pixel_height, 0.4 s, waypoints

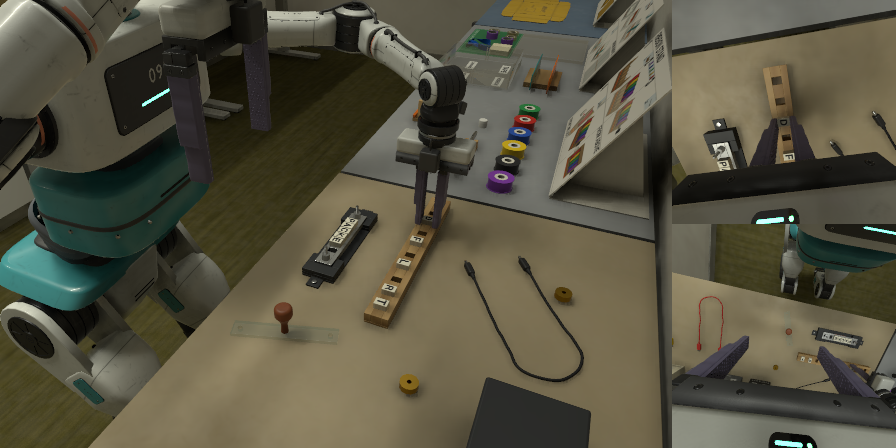R -120 284 571, 0 100 0, 35 0 94, 128. L 173 579 846, 0 100 -1, 91 -1 -42, 22. Base. Camera 613, 0 57 82, 100 0 0

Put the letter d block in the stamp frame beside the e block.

R232142329 L427216038500498500496 B500500500
